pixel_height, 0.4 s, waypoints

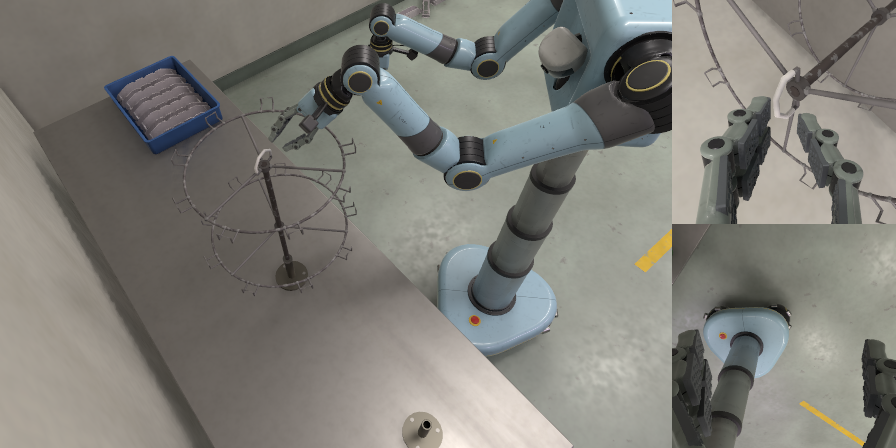R 95 968 1176, 0 100 0, 12 0 99, 104. L -140 694 692, -70 71 -2, 65 63 -42, 22. Camera 1268, -3 82 57, 100 4 0

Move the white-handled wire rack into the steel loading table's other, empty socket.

R378088299 L259154534
